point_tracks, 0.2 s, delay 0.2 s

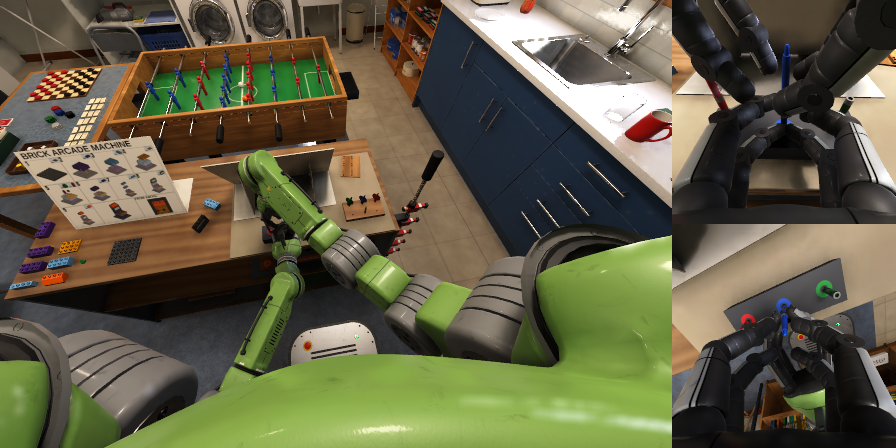R -186 -8 764, 0 49 87, 98 16 -9, 14, tips 19 -15 147, 18 15 147, -18 15 147, -18 -15 147. L -180 15 816, -18 -64 75, 98 -16 10, 4, tips 19 10 146, 18 -10 146, -18 -5 146, -18 8 146. Base. Camera 1548, 0 -49 -87
0: (271.8, 200.2, 0.660)
1: (275.7, 219.9, 0.766)
2: (285.2, 221.5, 0.763)
3: (0.019, -0.015, 0.147)
4: (0.018, 0.015, 0.147)
5: (-0.018, 0.015, 0.147)
6: (-0.018, -0.015, 0.147)
10: (286.0, 251.2, 0.726)
11: (288.8, 226.5, 0.817)
12: (282.2, 227.6, 0.815)
13: (0.019, 0.010, 0.146)
14: (0.018, -0.010, 0.146)
15: (-0.018, -0.005, 0.146)
16: (-0.018, 0.008, 0.146)
base: (0.000, 0.000, 0.000)

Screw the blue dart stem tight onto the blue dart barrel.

0: (277.4, 198.8, 0.663)
1: (281.2, 222.5, 0.761)
2: (289.1, 216.4, 0.773)
3: (0.019, -0.016, 0.147)
6: (-0.018, -0.015, 0.146)
10: (286.0, 251.3, 0.726)
11: (288.2, 226.6, 0.817)
12: (282.7, 227.5, 0.815)
13: (0.019, 0.007, 0.144)
14: (0.018, -0.003, 0.144)
15: (-0.018, 0.001, 0.144)
16: (-0.018, 0.002, 0.144)
